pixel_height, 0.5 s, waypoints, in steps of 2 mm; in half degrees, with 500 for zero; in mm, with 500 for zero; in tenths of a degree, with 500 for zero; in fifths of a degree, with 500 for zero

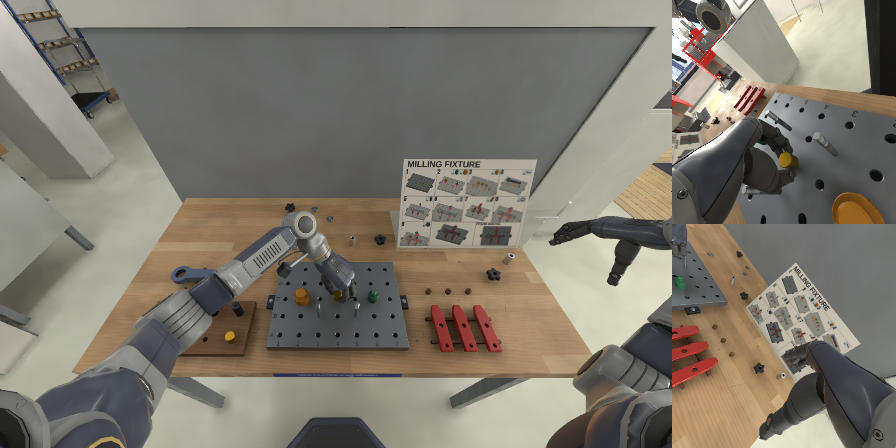R 538 438 317, 0 100 0, -43 0 90, 96, tips 15 -12 123, 21 106 124, 4 106 125, -13 107 122, -28 104 102. L 3 627 335, 1 100 0, -87 1 50, 17, tips 15 -30 124, 24 -62 125, 7 -62 124, -10 -43 56, -22 -42 51. Base. Head 0 46. Camera 1531, 0 72 70, 100 0 0

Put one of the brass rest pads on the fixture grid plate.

R582258547t500500500i500500500m500500500r500500500l500500500 L337295448500500500485t502487497i498510497m500504499r500501500l501500500 B500500500
